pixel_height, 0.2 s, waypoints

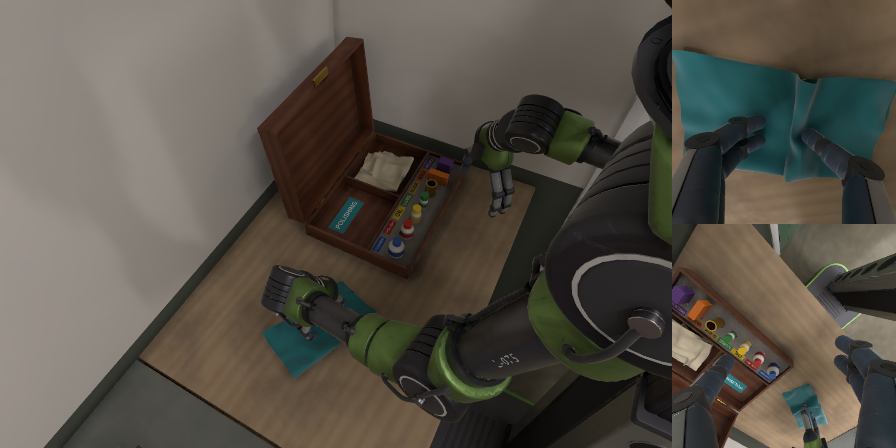R 278 735 658, 0 100 0, 35 0 -94, 110, tips 0 -64 146, 12 63 147, -12 63 147. L -66 963 465, -1 100 -1, 77 2 64, 39, tips 0 28 145, 12 -28 147, -12 -28 146. Base. Camera 983, -3 79 61, 100 3 0

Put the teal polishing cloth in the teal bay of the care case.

R480187247500500500501t500500500i500500500m500500500 L321323017500500500499t500499500i500500500m500501500 B500500500
